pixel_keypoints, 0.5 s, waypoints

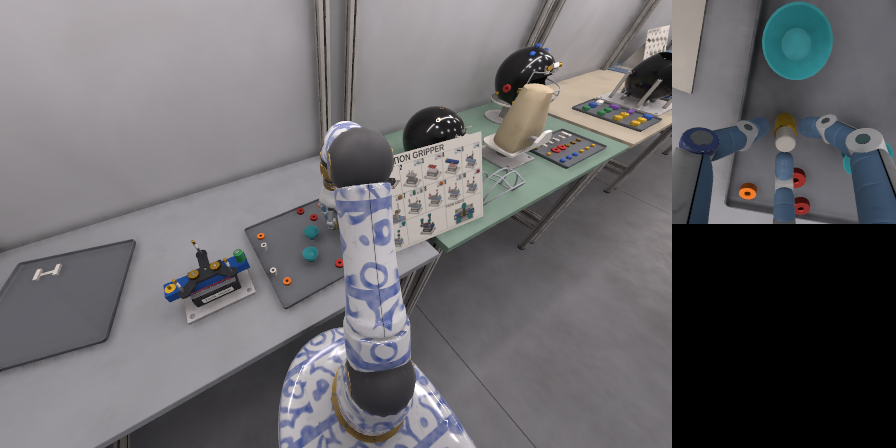R -8 -14 854, 0 68 73, -95 23 -22, 32, tips 0 -24 147, 21 12 147, -21 12 146. Base. Head -30 47. Camera 657, 0 -68 -73

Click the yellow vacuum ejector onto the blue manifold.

R496456511502494508490498511t500503500i498499500m502499500
